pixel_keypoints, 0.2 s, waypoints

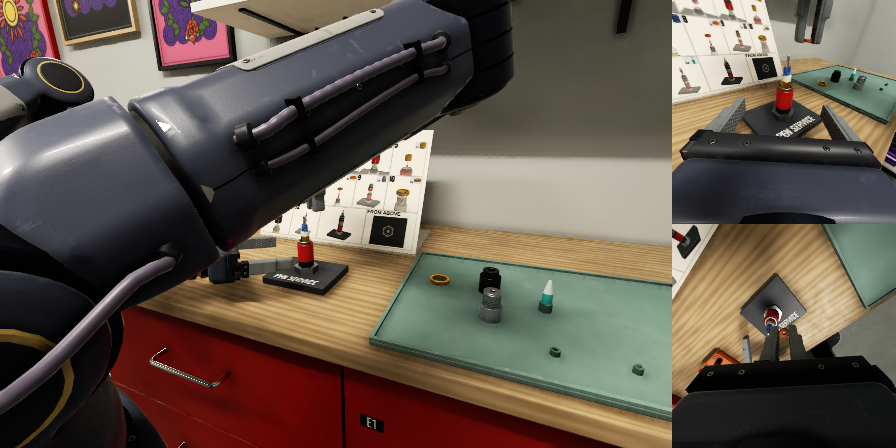R -36 -37 601, 3 96 28, 48 23 -84, 13. L -108 51 625, 92 -4 39, 39 26 -88, 110. Base. Camera 288, -3 -96 -29

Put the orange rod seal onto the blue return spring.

R465367525465466520472470528 L371548500450559500433524500 B500500500
